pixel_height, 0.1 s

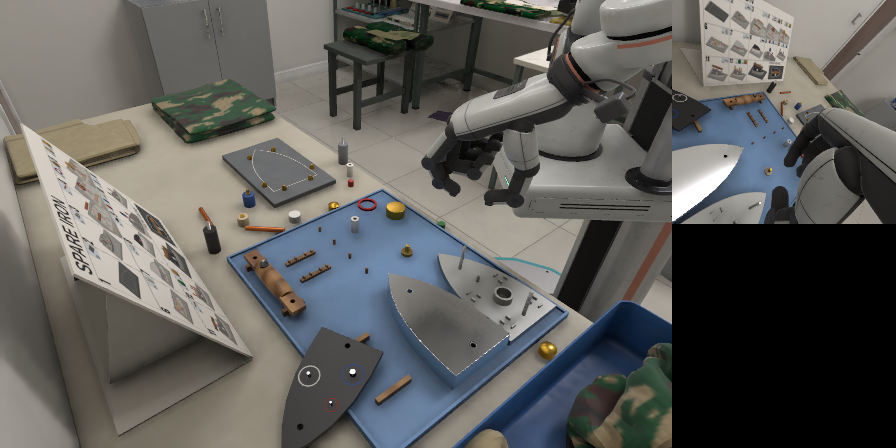R 195 375 536, -2 100 1, -89 -2 45, 18, tips 24 39 154, 24 95 157, 9 62 105, -14 57 94, -31 56 85. Base. Camera 551, -1 61 79, 100 2 0

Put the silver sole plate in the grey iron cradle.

R497224152499503498501t500500500i500500500m500501500r500500500l501500500
